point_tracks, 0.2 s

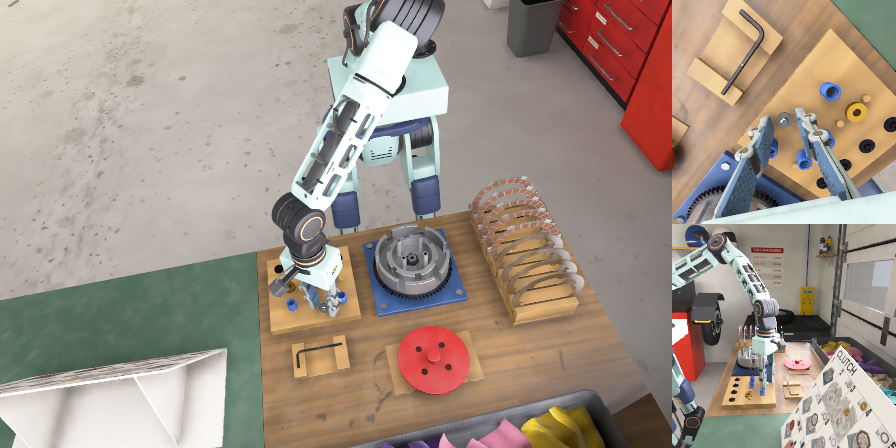R -26 164 985, 13 62 77, -88 -29 37, 33. Base. Camera 903, -13 -62 -77
0: (313.1, 270.5, 0.892)
1: (333.7, 306.5, 0.975)
2: (311.5, 297.6, 0.995)
base: (0.000, 0.000, 0.000)

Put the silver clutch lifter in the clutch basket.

0: (313.3, 270.6, 0.893)
1: (331.8, 305.7, 0.978)
2: (313.5, 298.4, 0.994)
